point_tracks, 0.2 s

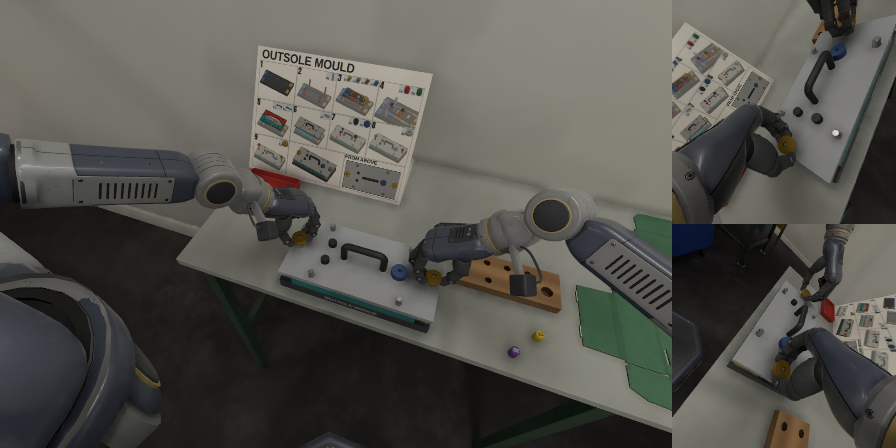R 179 98 607, 0 64 77, -93 -28 22, 21, tips 15 29 124, 25 64 125, 7 65 125, -10 43 56, -22 42 51. L -75 26 666, -1 64 77, -82 43 -37, 21, tips 15 -28 124, 24 -65 125, 6 -64 124, -10 -43 56, -22 -42 51. Base. Camera 606, 0 -64 -77
0: (450.9, 236.7, 0.514)
1: (444.1, 279.8, 0.602)
2: (421.9, 272.9, 0.611)
3: (0.015, 0.029, 0.124)
4: (0.025, 0.064, 0.125)
5: (0.007, 0.065, 0.125)
6: (-0.010, 0.043, 0.056)
7: (-0.022, 0.042, 0.051)
10: (292.3, 194.0, 0.574)
11: (288.9, 240.8, 0.659)
12: (306.6, 231.6, 0.674)
13: (0.015, -0.028, 0.124)
14: (0.024, -0.065, 0.125)
15: (0.006, -0.064, 0.124)
16: (-0.010, -0.043, 0.056)
17: (-0.022, -0.042, 0.051)
base: (0.000, 0.000, 0.000)

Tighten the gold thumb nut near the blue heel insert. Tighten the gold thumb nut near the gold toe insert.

0: (450.8, 236.4, 0.514)
1: (439.7, 279.5, 0.602)
2: (426.2, 272.8, 0.611)
3: (0.017, 0.047, 0.119)
4: (0.022, 0.053, 0.122)
5: (0.006, 0.055, 0.121)
7: (-0.021, 0.042, 0.051)
10: (292.8, 194.2, 0.575)
11: (292.2, 238.3, 0.664)
12: (304.3, 234.4, 0.670)
13: (0.016, -0.045, 0.119)
14: (0.022, -0.055, 0.122)
15: (0.006, -0.057, 0.121)
16: (-0.010, -0.044, 0.056)
17: (-0.021, -0.042, 0.052)
